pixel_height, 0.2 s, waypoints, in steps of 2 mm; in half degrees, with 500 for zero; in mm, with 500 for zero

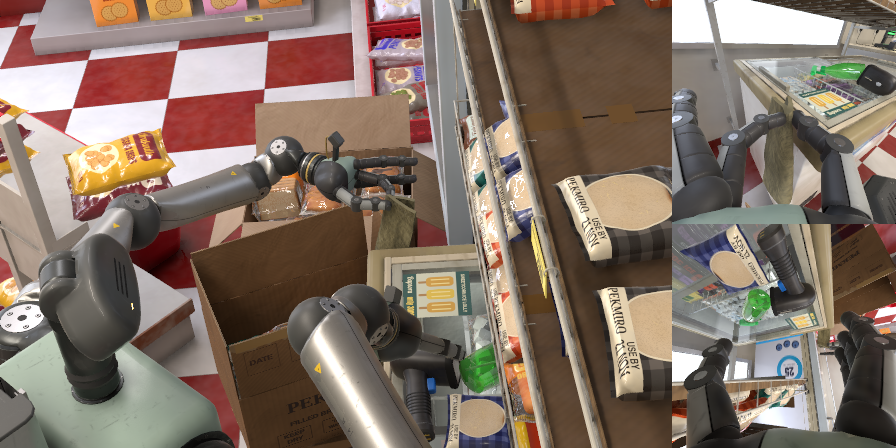R -20 1101 1127, 23 79 57, -93 1 37, 122, tips 0 -71 145, 23 69 147, 0 69 147, -23 69 147. L -41 1223 1630, 82 10 -57, -57 -1 -82, 2, tips 0 15 147, 23 -94 136, 0 -4 142, -23 -100 132. Camera 2109, -7 61 79, 99 11 0

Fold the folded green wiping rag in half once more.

R407343504500500500499t500500500i500500500m500500500r500500500 L390205440501500501498t500494498i500501500m500505498r500500500
